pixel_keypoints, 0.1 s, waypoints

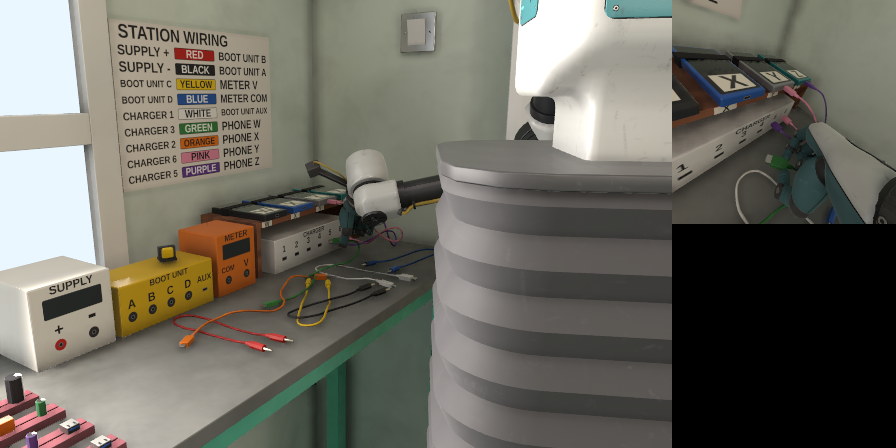R 14 45 1183, -25 89 37, 20 -33 92, 3, tips 15 34 106, 19 59 109, 7 45 63, -10 43 56, -22 42 51. Base. Camera 361, 0 -97 -23

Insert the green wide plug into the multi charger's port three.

R515455503500533507502529501t501505498i500493497m500499501r500500500l501499501
